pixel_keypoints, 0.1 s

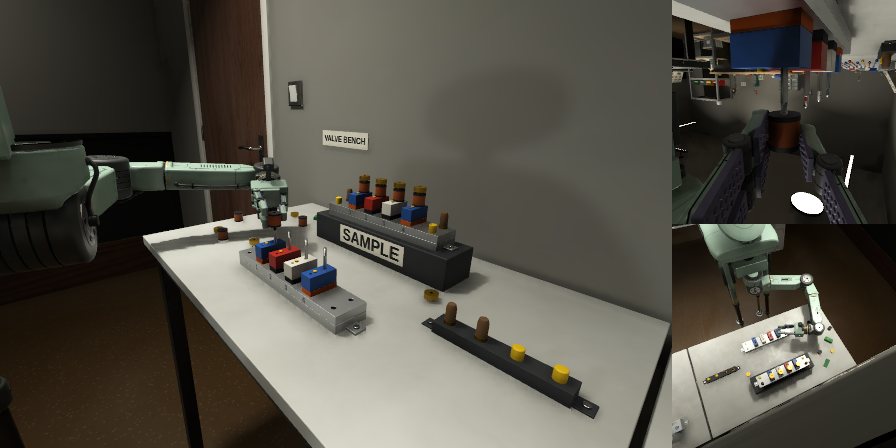R -129 -21 692, 25 43 -87, 97 -7 25, 24. Base. Camera 1175, 1 -95 -32

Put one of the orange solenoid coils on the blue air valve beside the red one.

R433458503430490506446489502 B500500500
